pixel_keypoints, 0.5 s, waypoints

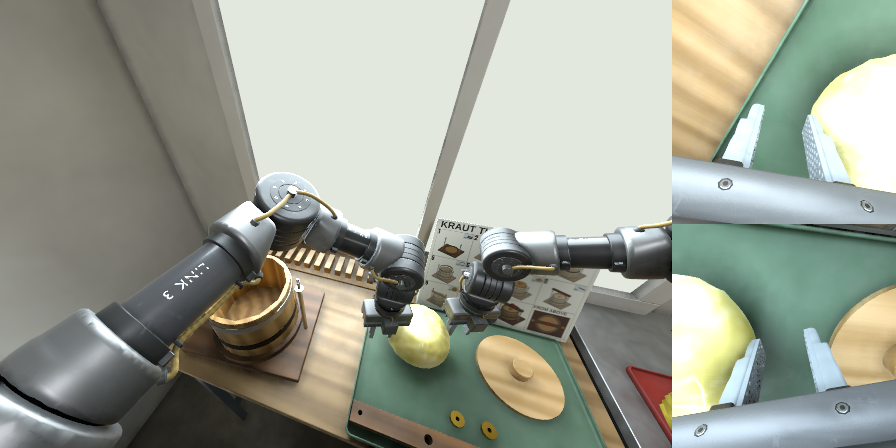R 330 286 606, 3 78 62, 100 -5 1, 37. L 118 290 599, -4 79 61, 100 0 6, 37. Base. Camera 682, 0 -79 -62

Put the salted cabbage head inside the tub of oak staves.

R633611482605650482628648486 L554615479559653481535655482 B500500500
